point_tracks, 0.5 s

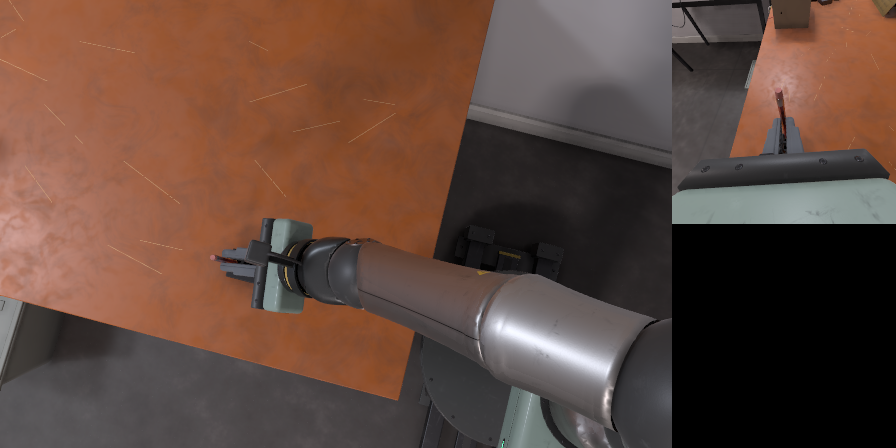R -138 49 815, -76 -2 66, 12 -99 10, 6. Camera 957, -1 -11 -99
0: (295.4, 266.0, 0.736)
1: (230.0, 269.7, 0.814)
2: (232.7, 250.2, 0.816)

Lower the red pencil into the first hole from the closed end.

0: (289.1, 272.5, 0.759)
1: (229.1, 271.5, 0.840)
2: (230.9, 257.1, 0.841)
